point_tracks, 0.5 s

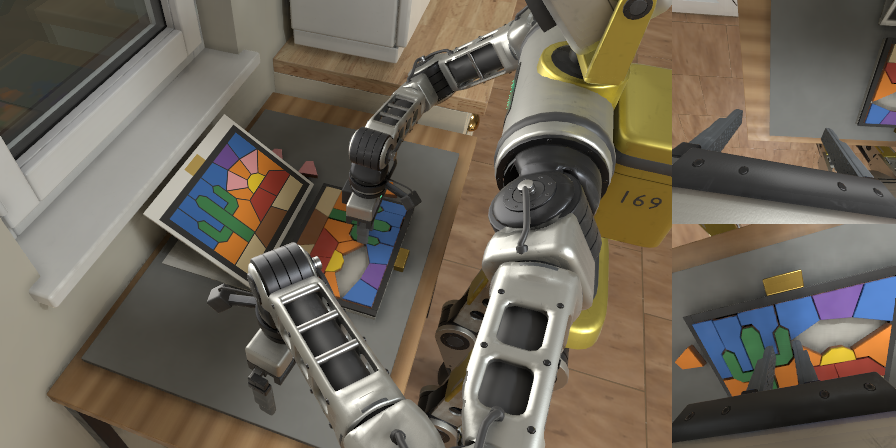R 57 14 1037, 0 66 75, -33 71 -62, 25. L -58 194 722, -1 66 75, 50 -65 58, 110. Base. Camera 839, 0 -66 -75
0: (367.5, 186.0, 0.947)
1: (368.0, 221.9, 1.051)
2: (361.1, 238.6, 1.023)
10: (286.7, 320.2, 0.632)
11: (316.7, 329.9, 0.759)
12: (264.3, 407.7, 0.684)
base: (0.000, 0.000, 0.000)

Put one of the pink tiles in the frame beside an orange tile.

0: (370.1, 155.5, 0.965)
1: (373.0, 193.7, 1.070)
2: (360.7, 209.4, 1.041)
